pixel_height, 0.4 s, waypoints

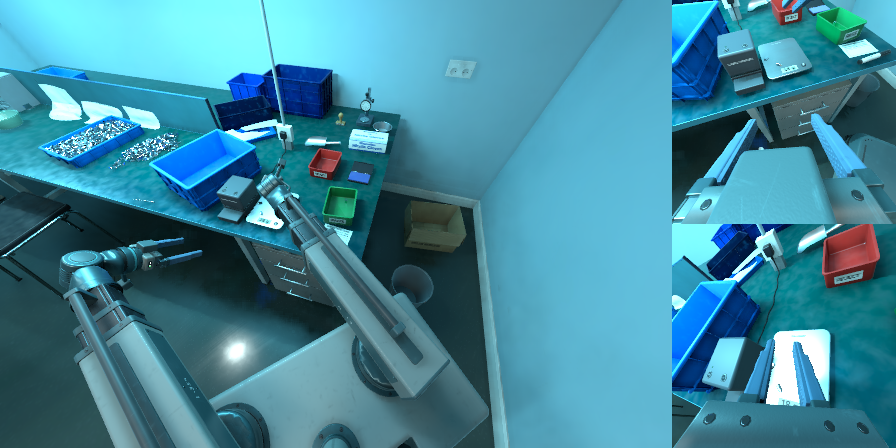R -242 600 683, -21 61 77, 85 49 -16, 25. L -473 609 388, 40 64 65, 85 0 -52, 80. Camera 763, 0 78 62, 100 0 0

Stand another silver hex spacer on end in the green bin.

R261184173517465468500 L187246154
